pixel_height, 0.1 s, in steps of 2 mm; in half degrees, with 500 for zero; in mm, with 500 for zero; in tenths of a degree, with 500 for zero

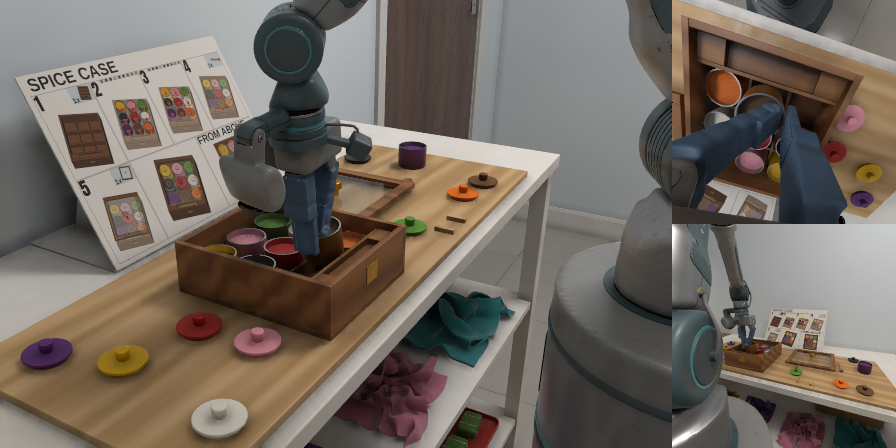R -35 373 786, 6 100 6, -50 8 -86, 5. Base. Camera 1270, 0 41 91, 100 0 0

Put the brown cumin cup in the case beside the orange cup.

R312249442499500499495 B500500500
